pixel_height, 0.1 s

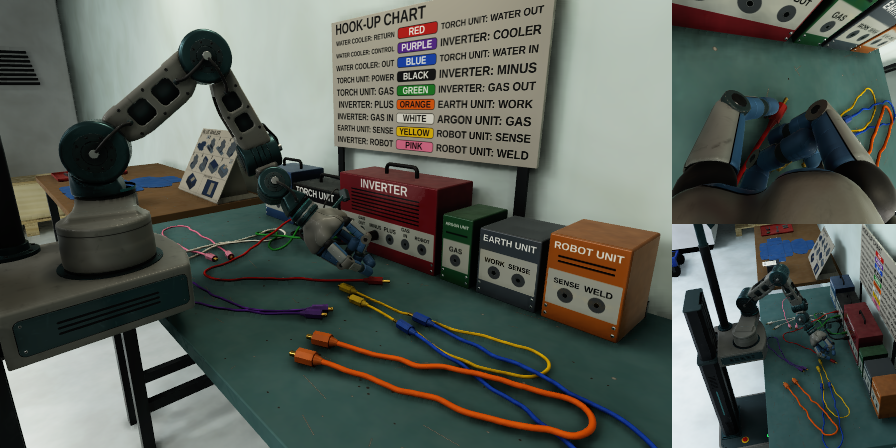R 58 348 867, 75 65 -15, -19 0 -98, 25, tips 0 -22 157, -12 0 127, 0 22 157, 24 0 97. Base. Camera 391, -1 28 96, 100 2 0

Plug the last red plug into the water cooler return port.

R373271029500499500500t500501499i499500500m500500500r500500502 B500500500
